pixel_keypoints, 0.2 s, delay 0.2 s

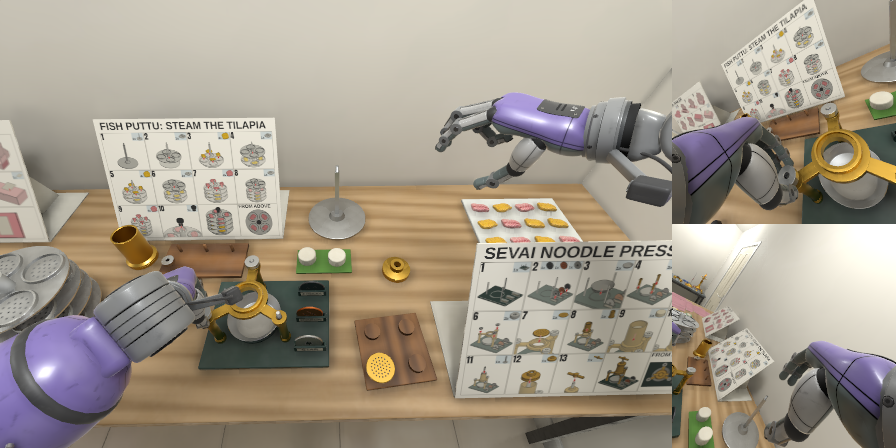R 183 -88 426, -38 34 86, -66 -75 0, 60, tips 15 10 124, 24 85 125, 7 85 125, -10 40 66. L -234 152 521, 0 67 74, 50 64 -58, 20, tips 14 -26 124, 24 -62 125, 6 -60 125, -10 -43 56. Base. Head 0 48. Camera 620, 0 -67 -74

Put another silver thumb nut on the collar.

R710320500644436500609377500i500500500r500500500 L341577516369641522365623505t502485496i499508498m500507497r500500500 B500500500 E500500
